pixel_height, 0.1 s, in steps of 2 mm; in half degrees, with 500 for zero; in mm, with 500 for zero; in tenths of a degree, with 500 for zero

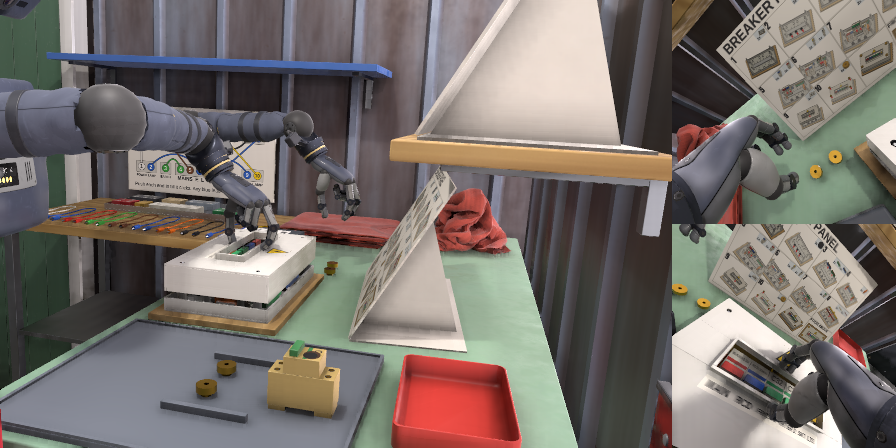R -155 259 1099, 0 100 0, 98 0 -22, 51, tips 15 14 125, 24 80 126, 6 80 126, -10 43 56, -22 42 51. L 11 238 1337, 0 100 0, -98 0 22, 33, tips 15 -23 124, 24 -71 125, 6 -71 125, -10 -40 66, -22 -39 60. Base. Camera 1192, 1 19 98, 100 -5 0

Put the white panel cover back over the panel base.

R248241465500500500485t501519497i499490499m500491498r500500500l500500500 L334212477500500500501t500500500i500500500m500500500r500500500l501500499 B500500500
